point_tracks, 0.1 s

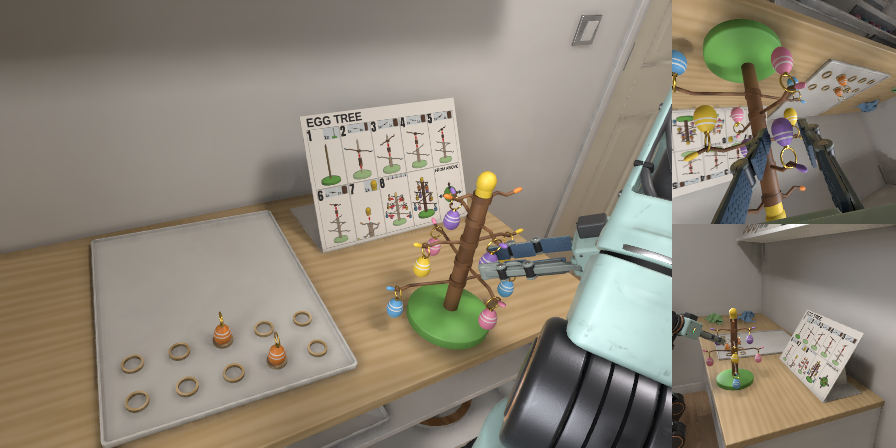R 260 60 767, -79 15 60, -48 46 -75, 44. Base. Camera 1424, 7 -82 -57
0: (578.4, 251.5, 0.695)
1: (501.0, 250.2, 0.790)
2: (492.2, 270.8, 0.743)
base: (0.000, 0.000, 0.000)

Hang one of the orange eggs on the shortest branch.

0: (579.5, 250.8, 0.694)
1: (502.0, 249.7, 0.789)
2: (493.1, 270.3, 0.742)
